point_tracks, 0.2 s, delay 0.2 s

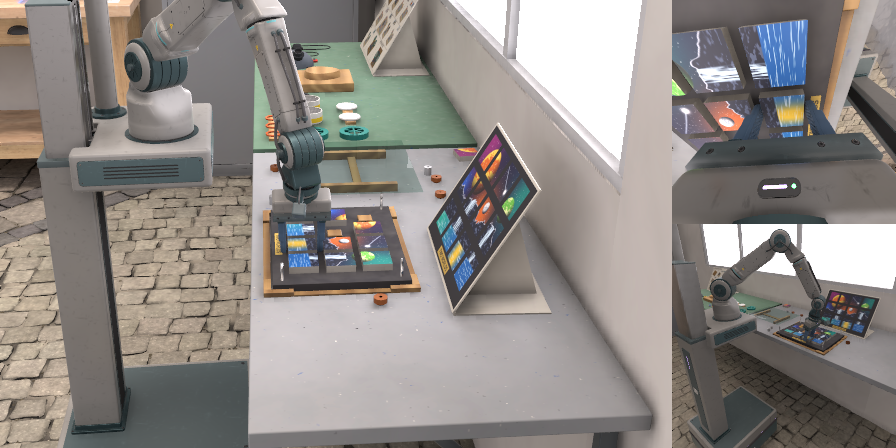R -68 41 1820, -2 81 59, -100 3 -7, 61. Base. Camera 822, 0 -91 -41
0: (300.3, 193.7, 1.749)
1: (321.1, 243.0, 1.823)
2: (280.1, 244.3, 1.817)
base: (0.000, 0.000, 0.000)

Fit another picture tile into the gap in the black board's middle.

0: (301.3, 179.0, 1.739)
1: (322.1, 229.3, 1.813)
2: (280.9, 230.4, 1.807)
